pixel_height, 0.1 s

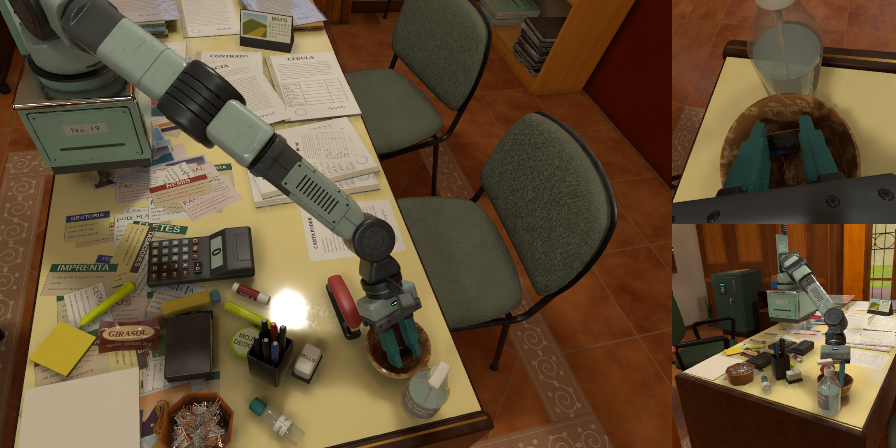R 194 776 333, 37 73 -57, -84 0 -55, 31. Camera 821, 7 78 62, 100 -10 0

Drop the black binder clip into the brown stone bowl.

R403354039499500499515
